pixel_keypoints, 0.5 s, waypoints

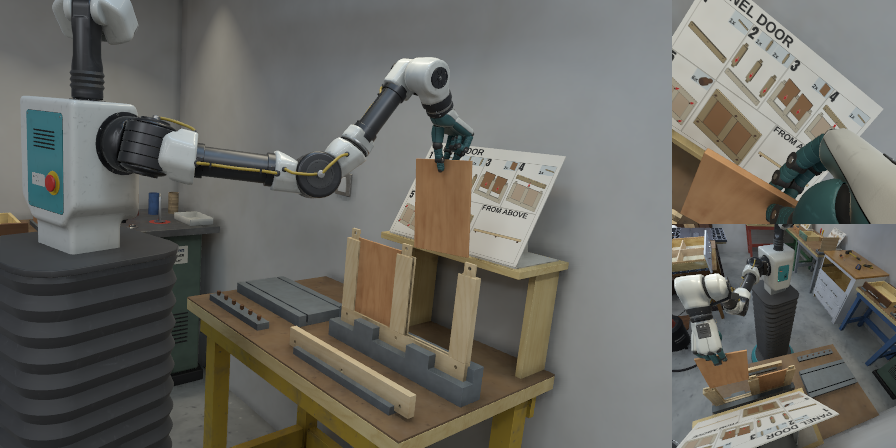R 250 -134 1292, -7 97 25, 77 -11 63, 2, tips 15 37 125, 25 54 125, 6 54 125, -10 42 56, -22 42 51. Base. Camera 607, 8 -98 -19

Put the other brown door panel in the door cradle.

R610336504601414506606414502t500509497i499496499m500495498r500500500l501499501 B500500500
